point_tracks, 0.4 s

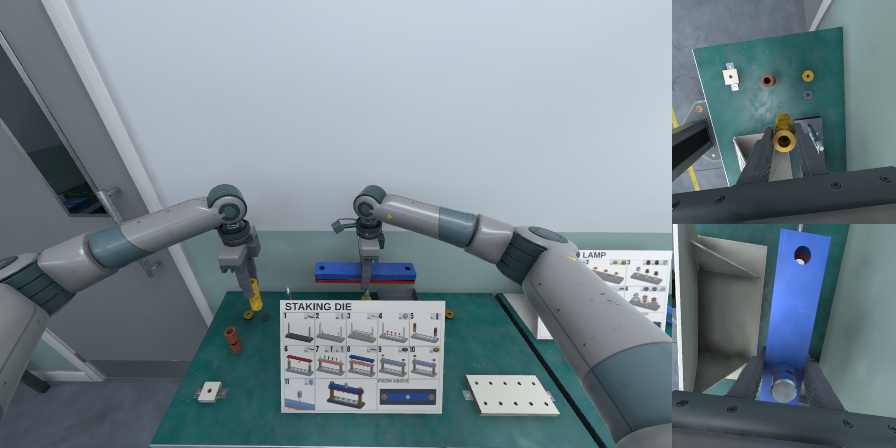R 86 163 715, 0 84 55, 1 -55 84, 50. L -233 174 637, 0 84 54, -1 -54 84, 31. Base. Camera 1553, 0 -84 -55
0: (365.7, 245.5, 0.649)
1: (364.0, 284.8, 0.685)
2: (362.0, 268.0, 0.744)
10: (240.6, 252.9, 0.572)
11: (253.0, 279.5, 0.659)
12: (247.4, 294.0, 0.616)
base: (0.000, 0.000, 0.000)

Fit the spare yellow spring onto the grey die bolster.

0: (366.1, 244.2, 0.646)
1: (364.1, 282.4, 0.686)
2: (362.3, 268.1, 0.736)
10: (265.6, 231.1, 0.602)
11: (274.1, 259.7, 0.687)
12: (270.6, 271.0, 0.648)
